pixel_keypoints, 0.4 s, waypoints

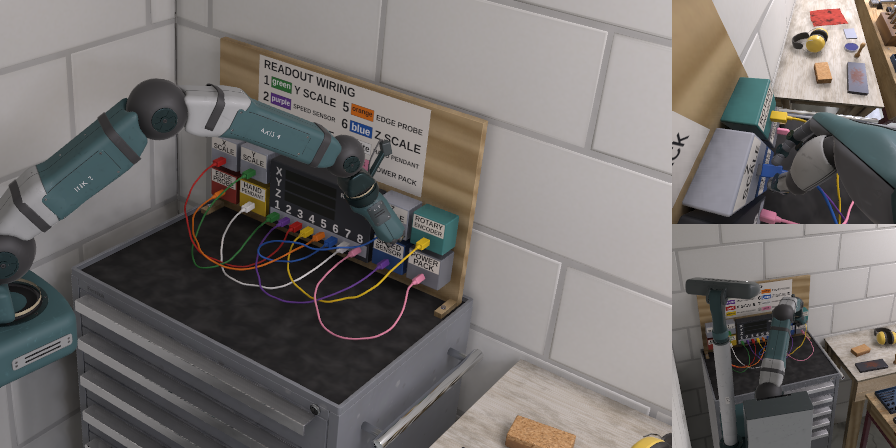R 101 21 1994, 6 29 95, 55 79 -28, 5, tips 10 23 126, 22 45 119, 5 40 64. Base. Camera 1118, 6 -87 -48

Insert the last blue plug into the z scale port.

R550486502548508502553519502t511511499i498492495m500500501 B500500500
